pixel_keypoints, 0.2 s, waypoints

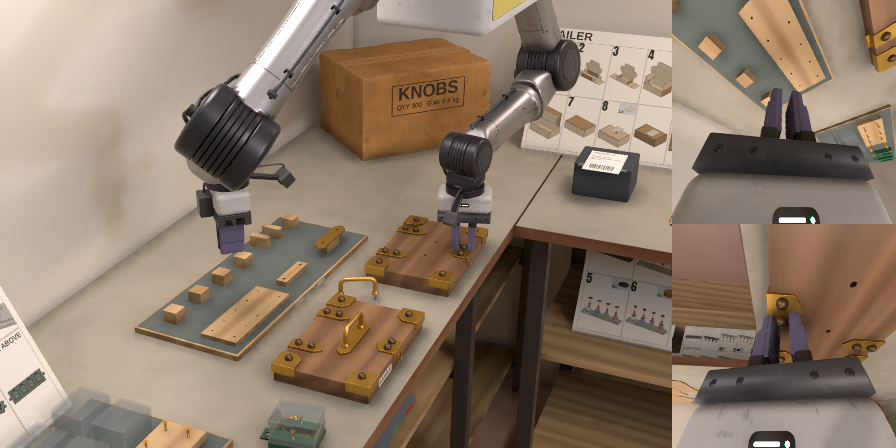R 236 31 1806, 4 89 45, -99 -4 17, 16. L -169 30 1573, 1 90 43, 30 41 -86, 9. Base. Camera 1648, -1 -90 -43

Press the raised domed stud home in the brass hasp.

R628432499637521499617520499 L390424500398533499393520501 B500500500
